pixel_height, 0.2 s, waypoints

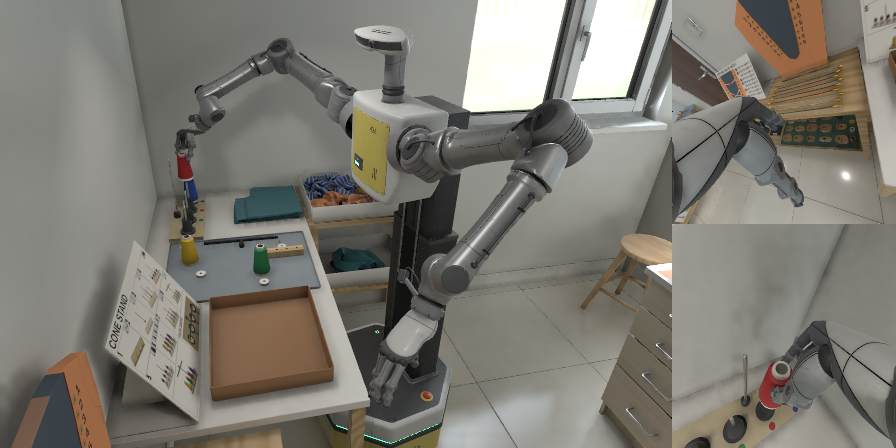R -585 689 1754, -20 94 -27, -79 0 61, 23, tips 14 22 134, 17 76 136, 7 48 67, -11 47 60. L 133 734 688, 0 100 0, 67 0 74, 104, tips 9 10 133, 25 -112 135, 6 -113 135, -11 -113 131. Base. Camera 948, 1 49 87, 100 -2 0

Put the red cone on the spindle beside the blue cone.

R181157253500500501486t500508499i501492499m500500500r500499500 L394376214 B500500500
